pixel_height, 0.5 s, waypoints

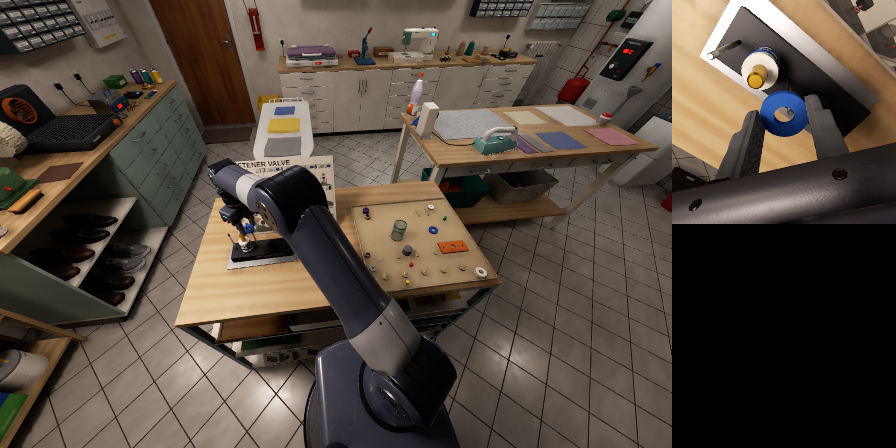R -305 590 503, -3 100 2, 45 0 89, 38. Base. Head -8 49. Camera 754, 0 75 66, 100 0 0

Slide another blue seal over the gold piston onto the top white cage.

R247226165500500500490 B500528500 E499500
